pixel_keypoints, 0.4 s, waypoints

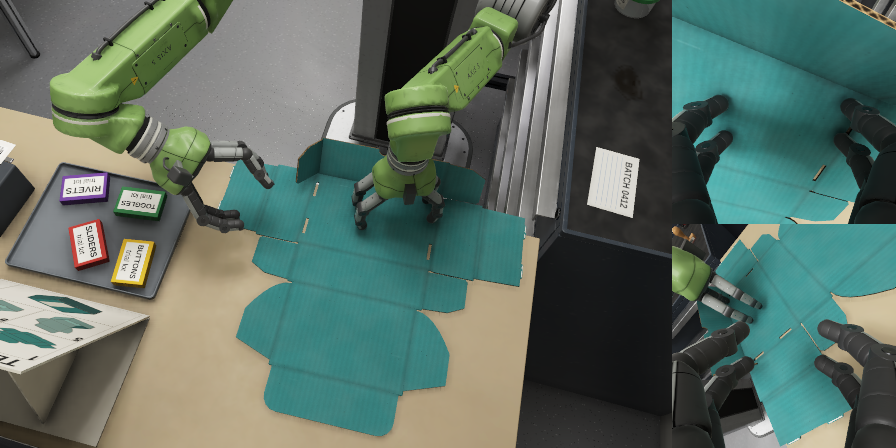R -131 -39 846, 74 45 49, -59 79 16, 59, tips 19 -38 147, 18 38 146, -18 37 146, -18 -38 146. L 99 -22 946, -2 47 88, 99 -10 8, 98, tips 18 57 147, 18 -57 147, -18 -58 146, -18 58 147. Base. Camera 841, 2 -47 -88

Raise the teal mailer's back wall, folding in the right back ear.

R332421515421447487392507512t500500500i500500500m500500500r500500500 L569409517594476510522483504t500501500i500500500m500500500r500499500 B500500500
